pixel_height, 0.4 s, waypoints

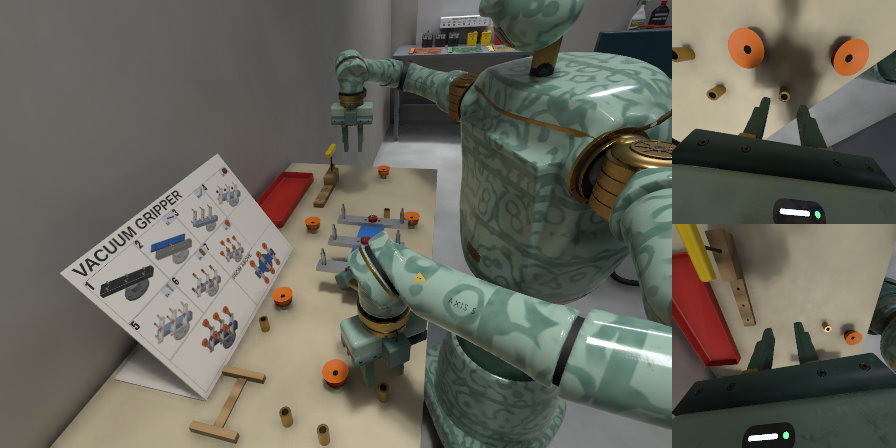R 23 386 974, -1 100 1, 99 1 -14, 28. L 38 492 326, 0 100 1, 93 -1 37, 38. Base. Camera 566, -4 55 83, 100 7 0

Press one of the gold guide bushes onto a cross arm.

R352146180 L382390021500500501500 B500500500
